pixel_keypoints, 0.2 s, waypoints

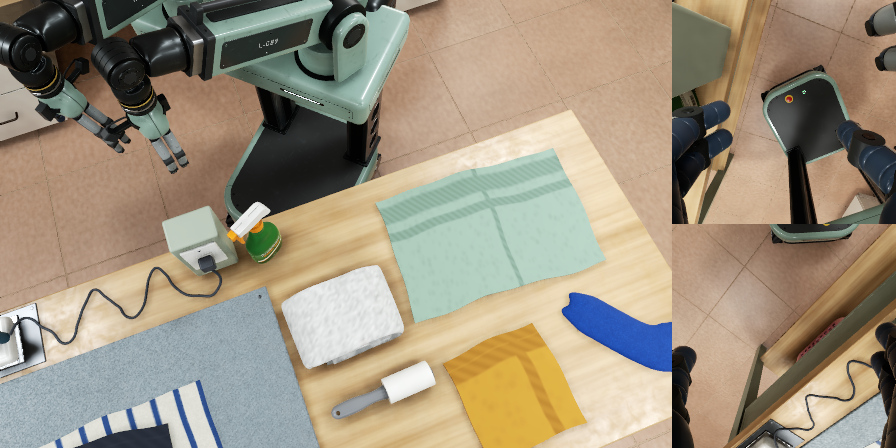R -489 -188 1007, 2 34 94, 91 38 -16, 126, tips 0 -75 146, 12 74 147, -12 74 147. L -335 -150 992, -3 37 93, -60 -75 28, 78, tips 0 48 146, 12 -47 147, -12 -47 147. Camera 2008, -2 -34 -94

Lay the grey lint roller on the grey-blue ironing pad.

R222306499 L320348480326370484351430480t500500500
